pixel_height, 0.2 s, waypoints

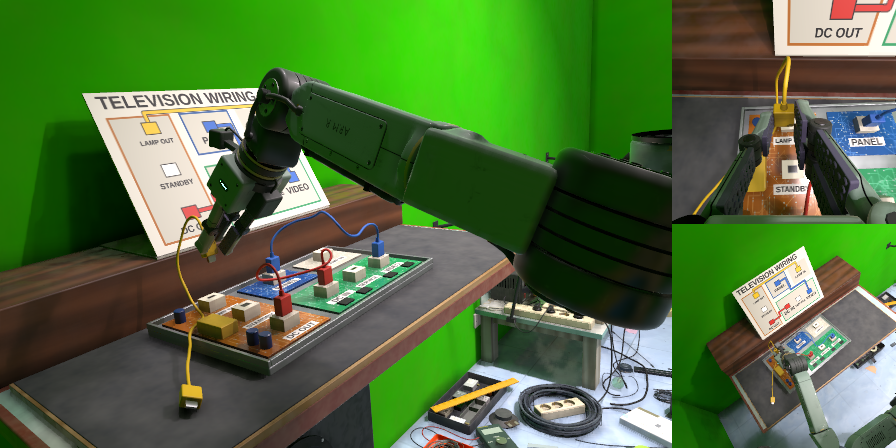R -185 165 692, -57 70 43, 62 2 79, 21. Base. Camera 308, -2 22 97, 100 8 0

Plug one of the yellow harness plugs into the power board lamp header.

R216261105514498517479 B500500500
